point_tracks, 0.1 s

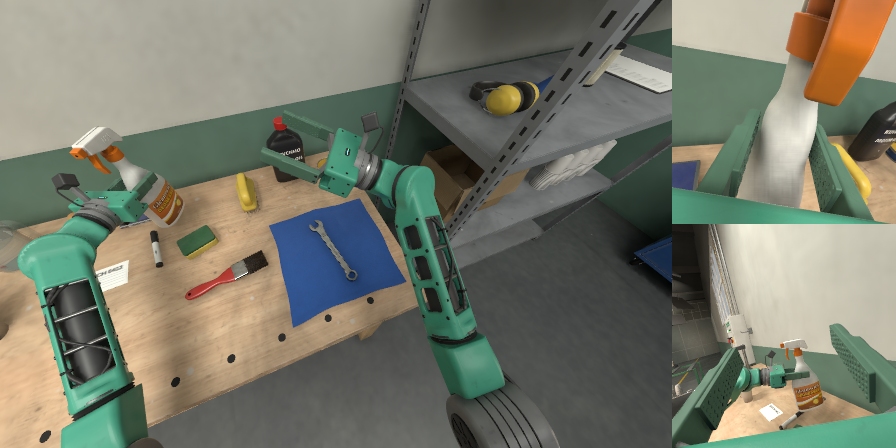R -94 -144 368, -93 -33 -17, 19 -81 55, 92. L -485 -121 559, 0 -74 68, 100 0 0, 47. Base. Camera 606, 0 -57 -82
0: (345.3, 162.9, 0.388)
1: (265.8, 157.6, 0.337)
2: (288.3, 116.4, 0.398)
10: (108.0, 207.8, 0.478)
11: (154.3, 174.6, 0.559)
12: (127.6, 174.7, 0.559)
base: (0.000, 0.000, 0.000)

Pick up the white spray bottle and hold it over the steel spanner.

0: (344.6, 162.3, 0.389)
1: (265.1, 156.9, 0.337)
2: (287.7, 115.8, 0.399)
10: (105.9, 206.9, 0.475)
11: (150.8, 173.6, 0.556)
12: (127.7, 173.6, 0.556)
